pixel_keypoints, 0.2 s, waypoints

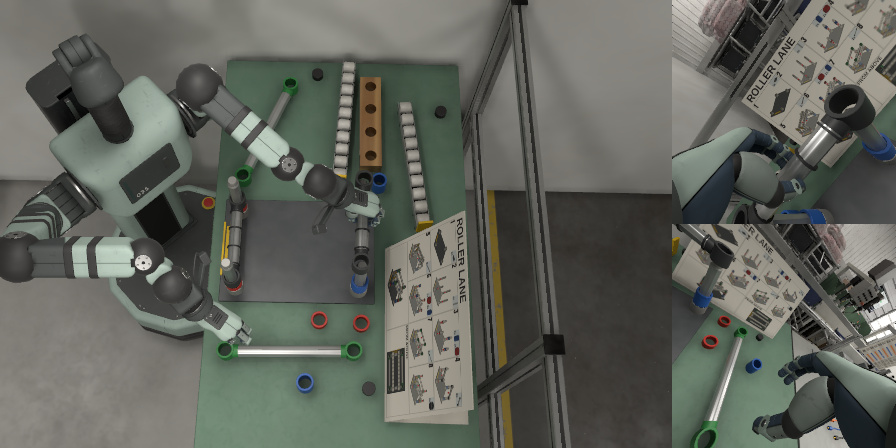R -214 214 1433, -1 37 93, 85 49 -18, 54, tips 13 6 105, 20 73 106, 5 72 106, -9 34 55. L 60 -9 1554, -1 35 94, -100 -3 0, 22, tips 12 -22 104, 20 -56 105, 5 -56 106, -9 -36 47. Base. Camera 1656, 2 -37 -93

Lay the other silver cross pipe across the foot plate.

R388632500t500500500i500500500m500500500r500500499 L529465507520495507531496507t502477492i498512496m499512495r500500500 B500500500
